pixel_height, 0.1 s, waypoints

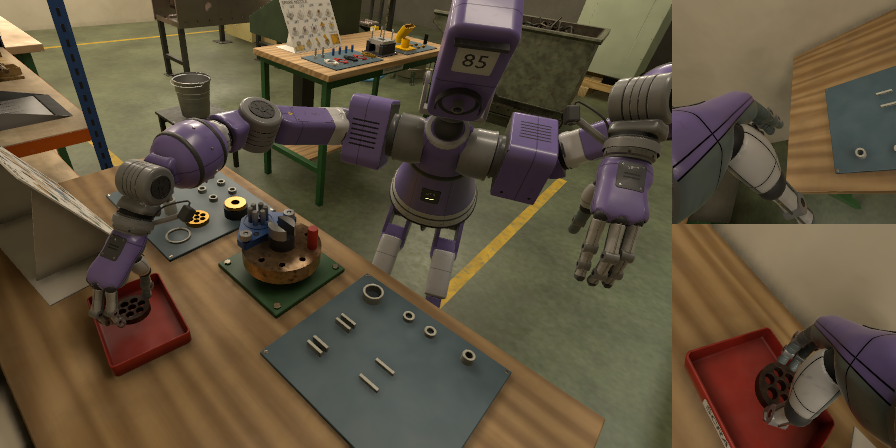R -319 556 461, 0 100 -1, -38 -1 -92, 52, tips 15 13 125, 24 79 126, 6 80 126, -10 43 56. L 392 348 439, 0 100 0, 34 0 94, 96, tips 15 12 123, 21 -106 124, 4 -106 125, -13 -107 122. Base. Camera 604, 5 60 80, 100 -8 0

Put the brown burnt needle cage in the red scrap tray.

R132306044500501500486t501517498i499491499m500491498r500500500 L579248256 B500500500
